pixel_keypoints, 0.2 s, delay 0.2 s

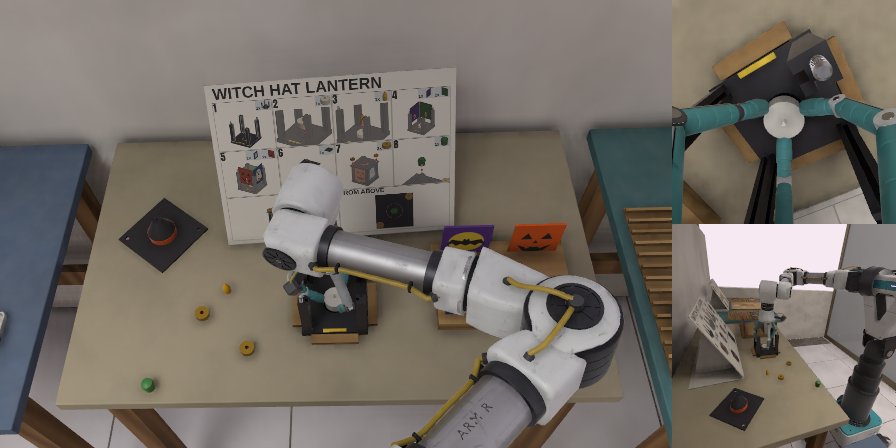R -3 125 1135, 11 55 83, -50 -69 53, 32, tips 0 -22 199, 19 11 199, -20 12 199. Base. Camera 1048, -4 -55 -83

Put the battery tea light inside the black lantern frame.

R488559506503622509492599502t500511497i484492495m516492495 B500500500
